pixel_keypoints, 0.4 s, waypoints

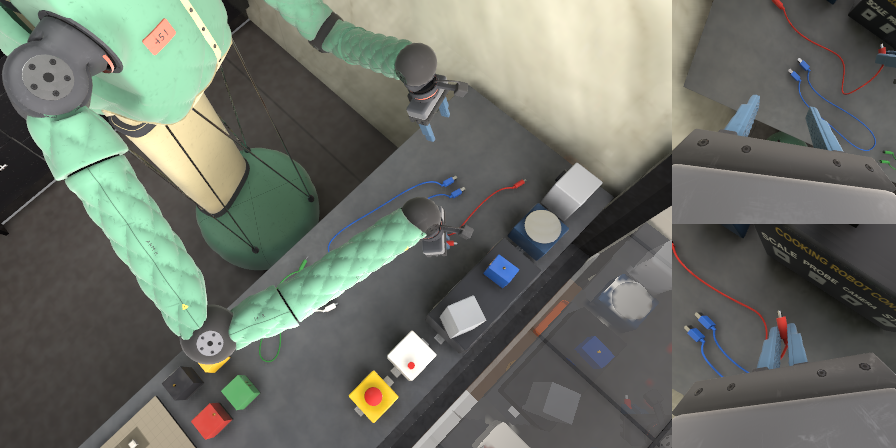R 273 45 1271, 44 29 85, -4 95 -30, 11. L 249 -244 1240, 38 45 81, -52 83 -22, 66. Base. Camera 1336, -9 -31 -95

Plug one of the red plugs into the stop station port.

R551572480567589478565600481 L588302500591371500608330500 B500500500
